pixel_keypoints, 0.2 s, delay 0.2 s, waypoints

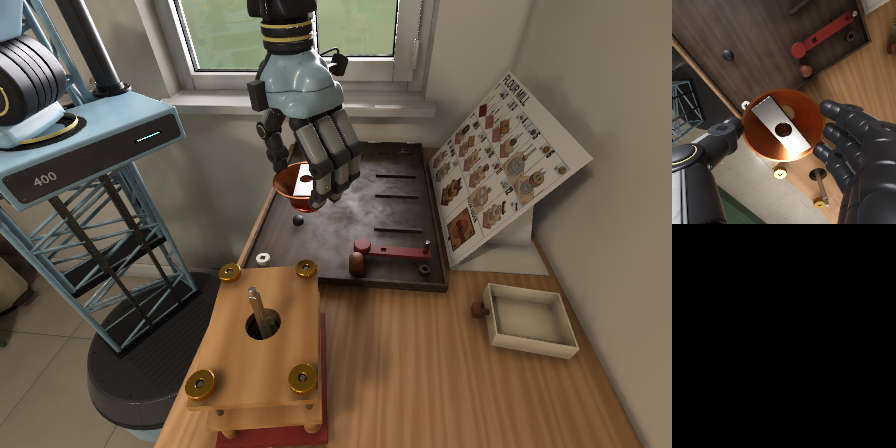R -47 -76 497, 5 76 65, 74 41 -53, 97, tips 0 -61 175, 30 50 178, 0 59 178, -30 50 178. Camera 1364, -3 -75 -66

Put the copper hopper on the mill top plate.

R438291331429413358480450361t500518499i500489499m500489500r500491499
